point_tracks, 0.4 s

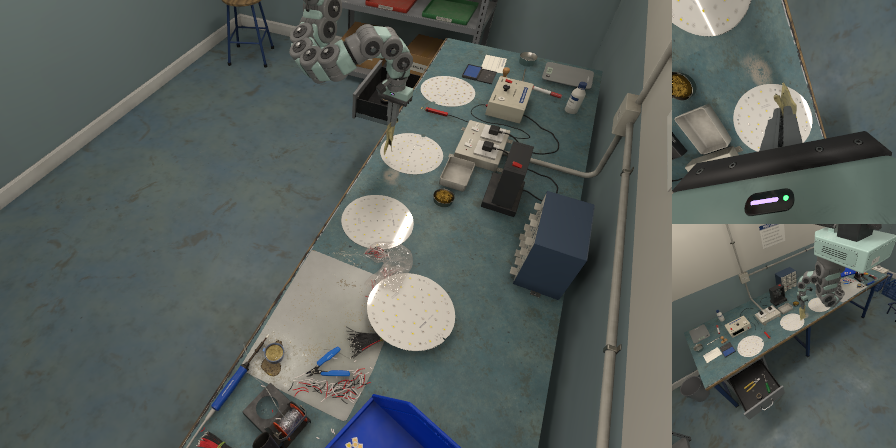R 203 -370 1623, 0 65 76, -84 -41 35, 3. Base. Camera 1939, 0 -65 -76
0: (394.4, 91.8, 1.532)
1: (393.8, 121.8, 1.619)
2: (388.2, 119.7, 1.627)
base: (0.000, 0.000, 0.000)

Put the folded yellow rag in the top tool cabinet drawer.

0: (394.4, 91.8, 1.532)
1: (393.6, 121.7, 1.619)
2: (388.6, 119.8, 1.627)
base: (-0.029, 0.131, 0.041)
